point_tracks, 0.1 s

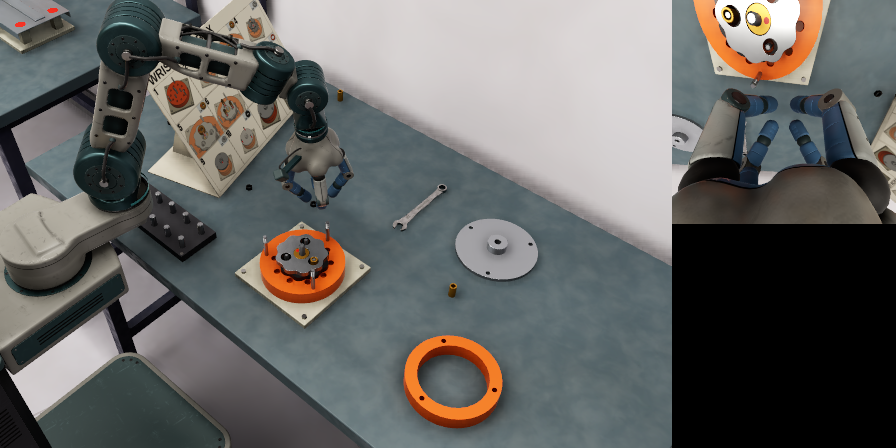R -33 -62 1424, 7 64 77, -17 -75 64, 30, tips 0 -25 157, 25 0 157, 0 24 157, -25 0 157. Base. Camera 1966, 0 -69 -72
0: (312.6, 147.2, 1.332)
1: (320.2, 200.6, 1.408)
2: (316.2, 182.3, 1.440)
3: (0.000, -0.025, 0.157)
4: (0.025, 0.000, 0.157)
5: (0.000, 0.024, 0.157)
6: (-0.025, 0.000, 0.157)
base: (0.000, 0.000, 0.000)

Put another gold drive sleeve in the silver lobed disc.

0: (313.9, 130.9, 1.375)
1: (322.8, 182.0, 1.455)
2: (318.9, 163.9, 1.486)
3: (0.000, -0.024, 0.157)
